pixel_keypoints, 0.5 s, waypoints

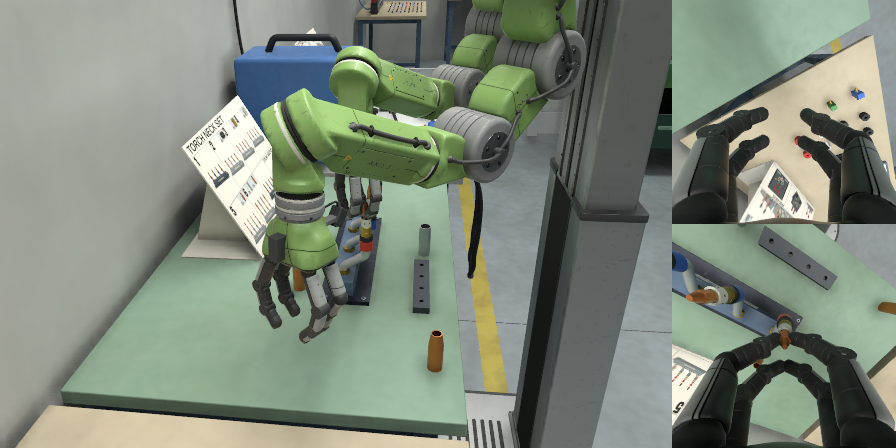R 39 -25 1080, 3 89 45, 39 41 -82, 5, tips 18 -9 146, 18 12 146, -18 5 145, -18 -5 145. L -47 125 755, -3 92 40, 79 26 -55, 34, tips 18 25 147, 18 -25 146, -18 -25 146, -18 25 146. Base. Camera 652, -3 -89 -45

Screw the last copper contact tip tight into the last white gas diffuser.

R519386506520473505520480508t500518491i500476488m500479487r500520488 L463517500t500500500i500500500m500501500r500499500 B500500500
